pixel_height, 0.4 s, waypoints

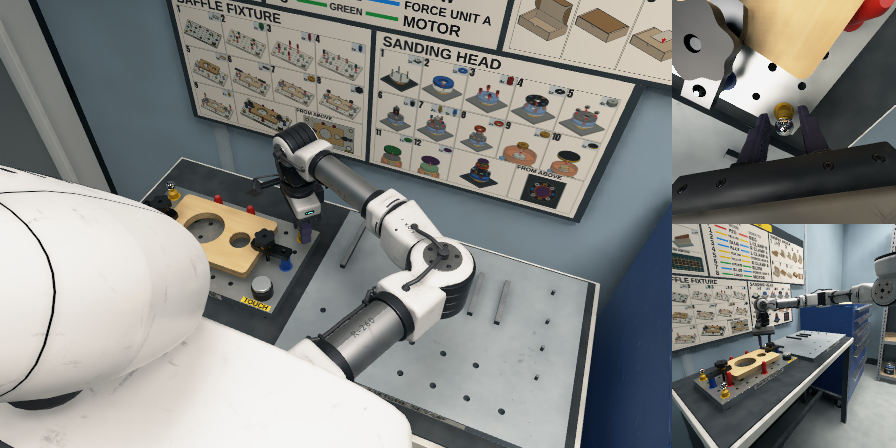R -73 835 744, 0 100 0, -38 0 93, 34. Base. Camera 887, 0 74 67, 100 0 0

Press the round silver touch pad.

R290216122500500500500
